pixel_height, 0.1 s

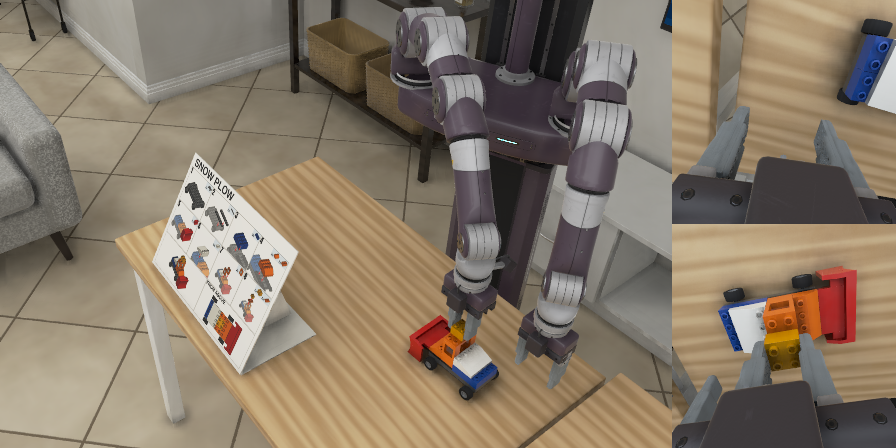R 267 1032 941, 0 100 0, -64 0 76, 31. L 407 1069 867, 0 100 0, -65 0 76, 66. Base. Camera 1159, 1 63 77, 100 -1 0

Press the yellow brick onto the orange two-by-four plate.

R462326126500500500488 L537367090 B500500500
